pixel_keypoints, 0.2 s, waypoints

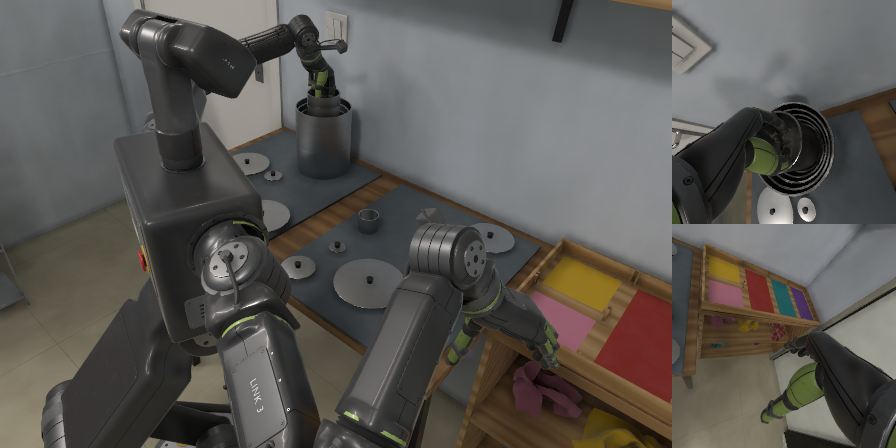R 214 173 690, -2 81 59, 98 -9 16, 96, tips 15 -12 123, 21 106 124, 4 106 125, -13 107 122, -28 104 102. L -40 -352 1470, -7 89 45, -40 39 -83, 17, tips 16 -43 118, 24 -82 125, 6 -70 125, -10 -40 66, -22 -39 60. Base. Camera 1611, 2 -81 -59

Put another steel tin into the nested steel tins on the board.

R677592500616698500696681500 L488256503477325486492315519t503542503i500500500m499465496r500500500l500500500 B500500500
